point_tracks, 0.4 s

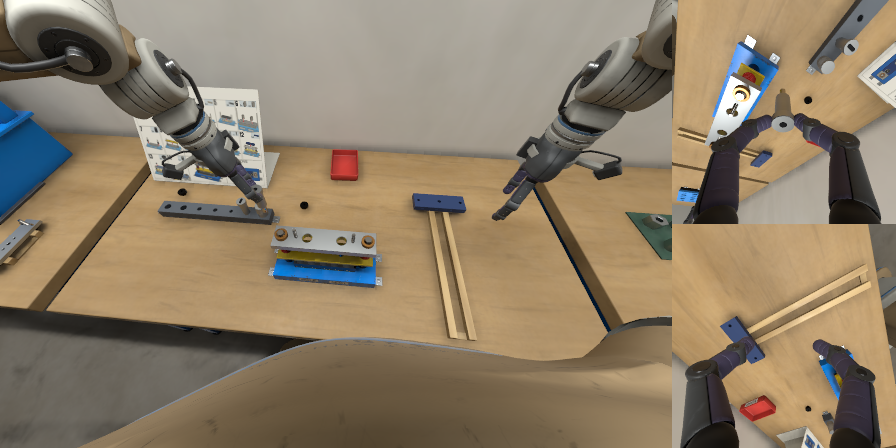R 349 -48 464, 0 55 83, -59 67 -45, 69, tips 0 -43 146, 0 42 147. L -175 -74 476, 23 41 88, -51 -72 47, 22, tips 0 18 146, 0 -20 146. Base. Head -9 56. Camera 597, 0 -55 -83
0: (549.6, 153.1, 0.364)
1: (508.5, 187.1, 0.484)
2: (497.6, 214.1, 0.445)
3: (0.000, -0.043, 0.146)
4: (0.000, 0.042, 0.147)
10: (212.6, 148.4, 0.370)
11: (249.5, 181.9, 0.486)
12: (256.2, 194.7, 0.466)
13: (0.000, 0.018, 0.146)
14: (0.000, -0.020, 0.146)
base: (0.000, 0.000, 0.000)
head: (-0.152, 0.983)

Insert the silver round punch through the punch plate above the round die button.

0: (549.8, 153.2, 0.364)
1: (508.5, 187.2, 0.484)
2: (497.6, 214.1, 0.445)
3: (0.000, -0.044, 0.146)
10: (251.7, 154.6, 0.320)
11: (285.2, 193.9, 0.431)
12: (289.9, 203.8, 0.418)
13: (0.000, 0.002, 0.139)
14: (0.000, 0.005, 0.136)
